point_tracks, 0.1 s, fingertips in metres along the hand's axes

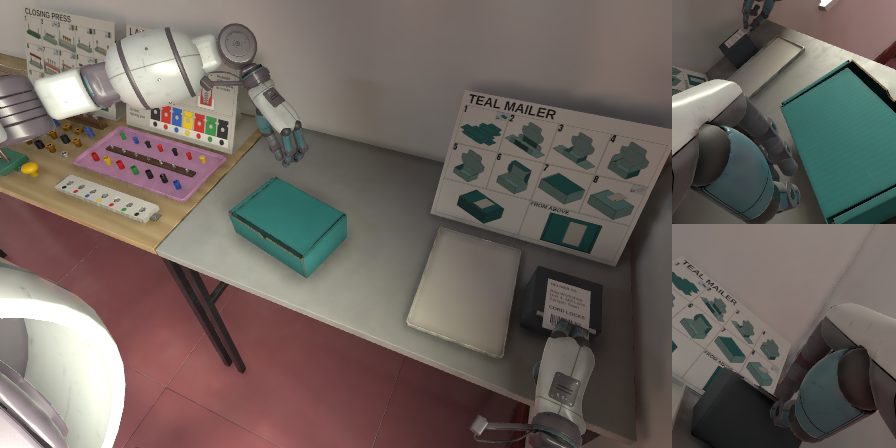R 402 196 709, 51 -21 84, 18 -92 -34, 0, tips 22 51 152, 24 71 155, 9 55 80. L -124 -161 950, 3 67 74, -79 -44 43, 7, tips 21 -44 153, 30 -72 155, 6 -72 154. Base. Camera 1548, -3 -67 -74
0: (558.9, 368.7, 0.609)
1: (559.4, 338.4, 0.712)
2: (563.6, 329.0, 0.706)
3 thumb: (0.022, 0.051, 0.152)
4 index: (0.024, 0.071, 0.155)
5 middle: (0.009, 0.055, 0.080)
10: (275.5, 110.7, 0.861)
11: (278.5, 153.0, 0.956)
12: (287.0, 157.2, 0.944)
13 thumb: (0.021, -0.044, 0.153)
14 index: (0.030, -0.072, 0.155)
15 middle: (0.006, -0.072, 0.154)
base: (0.000, 0.000, 0.000)

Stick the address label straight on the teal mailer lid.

0: (558.7, 369.0, 0.609)
1: (559.1, 338.9, 0.713)
2: (563.4, 329.4, 0.706)
3 thumb: (0.022, 0.060, 0.149)
4 index: (0.026, 0.060, 0.151)
5 middle: (0.009, 0.056, 0.078)
10: (275.6, 110.6, 0.861)
11: (278.5, 152.9, 0.956)
12: (287.0, 157.1, 0.944)
13 thumb: (0.022, -0.044, 0.153)
14 index: (0.030, -0.071, 0.155)
